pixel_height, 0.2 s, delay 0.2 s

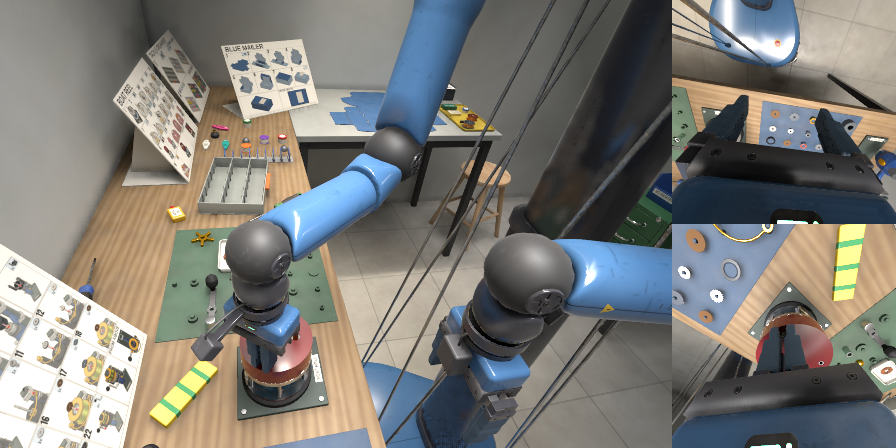R -64 518 319, 0 100 0, -90 0 44, 10. L 202 453 244, 0 100 0, 21 0 -98, 94. Base. Camera 645, 6 61 79, 100 -9 0

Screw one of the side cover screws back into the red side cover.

R264357128499501500515 L456391192
